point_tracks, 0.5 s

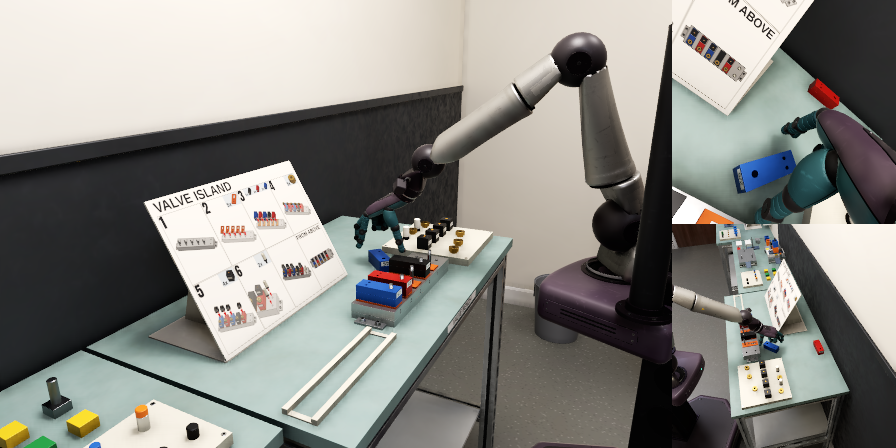R 106 50 1245, 3 96 28, -88 -11 47, 96, tips 15 -10 124, 23 99 126, 6 103 126, -10 40 66, -21 39 60. Base. Camera 472, -3 -96 -29
0: (378.3, 195.6, 1.211)
1: (401.2, 246.9, 1.218)
2: (357.3, 240.8, 1.272)
3: (0.015, -0.010, 0.124)
4: (0.023, 0.099, 0.126)
5: (0.006, 0.103, 0.126)
6: (-0.010, 0.040, 0.066)
7: (-0.021, 0.039, 0.060)
base: (0.000, 0.000, 0.000)

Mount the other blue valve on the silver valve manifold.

0: (378.6, 195.0, 1.209)
1: (388.6, 250.7, 1.192)
2: (369.6, 236.0, 1.297)
4: (0.024, 0.103, 0.126)
5: (0.006, 0.104, 0.126)
